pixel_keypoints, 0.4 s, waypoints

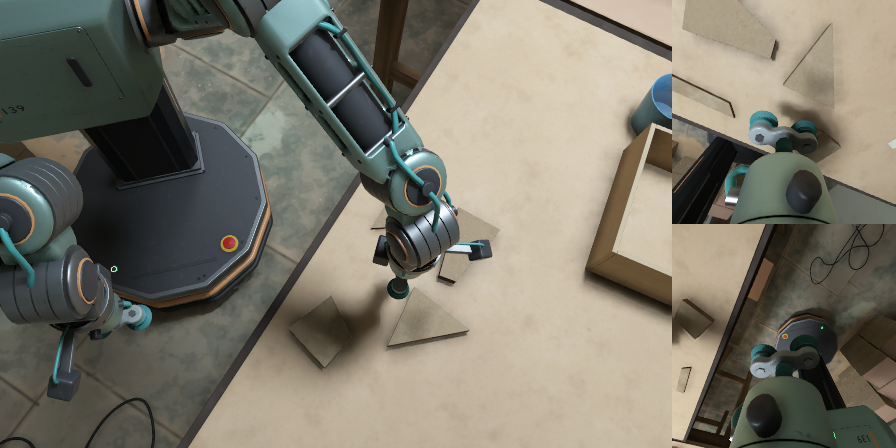R -271 123 700, -2 35 94, -97 22 -10, 40. L 98 73 831, -1 35 94, -28 90 -34, 40. Camera 1683, 1 -35 -94

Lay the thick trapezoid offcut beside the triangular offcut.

R245613500 L497614490494671490497611491
